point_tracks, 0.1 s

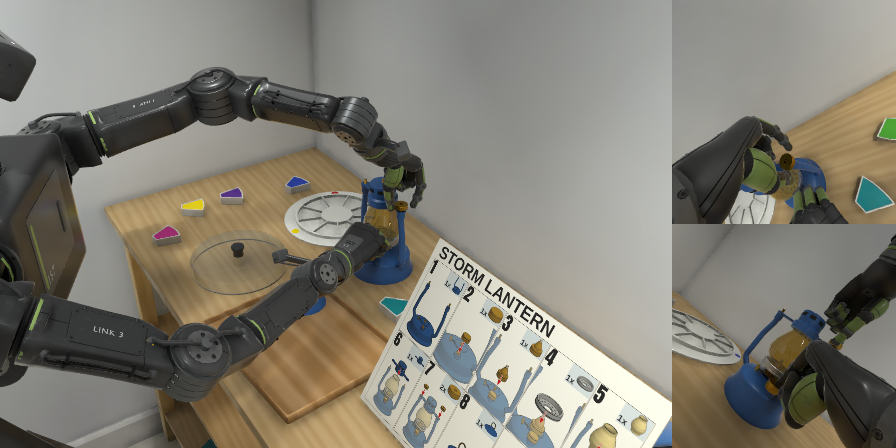R 70 56 1427, 41 30 86, 39 -91 13, 0, tips 21 44 81, 17 47 124, 6 44 74, -10 40 66, -22 38 60. L 126 -40 1358, 2 85 53, -78 34 -52, 12, tips 6 -28 124, 25 -67 125, 7 -44 73, -10 -41 65, -22 -40 59. Base. Camera 870, -2 -85 -53
0: (346.4, 233.7, 1.324)
1: (368.1, 255.4, 1.426)
2: (372.0, 246.2, 1.428)
3: (0.021, 0.044, 0.081)
4: (0.017, 0.047, 0.124)
5: (0.006, 0.044, 0.074)
6: (-0.010, 0.040, 0.066)
7: (-0.022, 0.038, 0.060)
10: (403.1, 145.1, 1.294)
11: (395.1, 205.0, 1.349)
12: (407.4, 199.5, 1.366)
13: (0.006, -0.028, 0.124)
14: (0.025, -0.067, 0.125)
15: (0.007, -0.044, 0.073)
16: (-0.010, -0.041, 0.065)
17: (-0.022, -0.040, 0.059)
base: (0.000, 0.000, 0.000)

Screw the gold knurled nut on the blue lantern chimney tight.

0: (347.2, 240.9, 1.332)
1: (368.5, 263.4, 1.433)
2: (372.5, 254.3, 1.436)
4: (0.020, 0.031, 0.117)
6: (-0.010, 0.040, 0.067)
7: (-0.022, 0.039, 0.060)
10: (403.5, 145.2, 1.295)
11: (395.0, 205.4, 1.349)
12: (408.2, 199.4, 1.367)
13: (0.017, -0.027, 0.123)
14: (0.015, -0.067, 0.125)
